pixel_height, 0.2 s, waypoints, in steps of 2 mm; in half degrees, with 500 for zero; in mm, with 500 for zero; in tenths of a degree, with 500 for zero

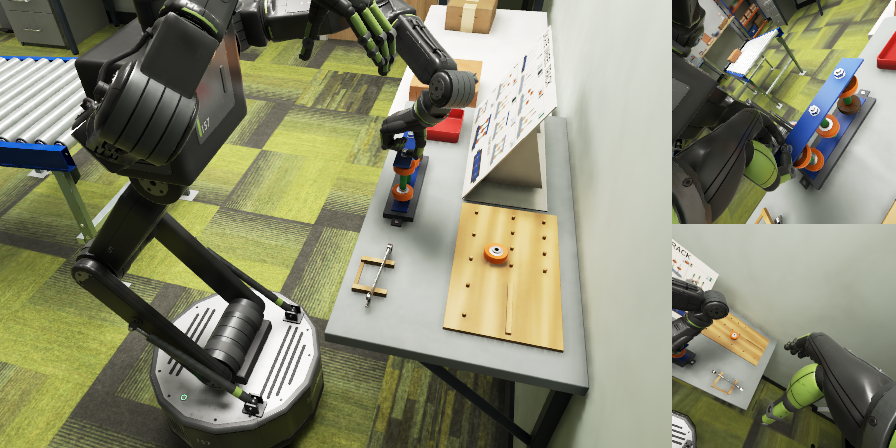R 3 317 707, 0 100 0, 96 0 -27, 96, tips 15 -12 123, 21 106 124, 4 106 125, -13 107 122, -28 104 102. L 124 652 946, 0 100 0, 75 0 -66, 4, tips 18 -33 107, 18 -60 108, 7 -43 74, -10 -40 66, -22 -39 59. Base. Camera 1599, -2 67 75, 100 3 0

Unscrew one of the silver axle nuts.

R344055641 L402154474500500500498t500499497i501505498m500500499r500499498l501500498 B500500500
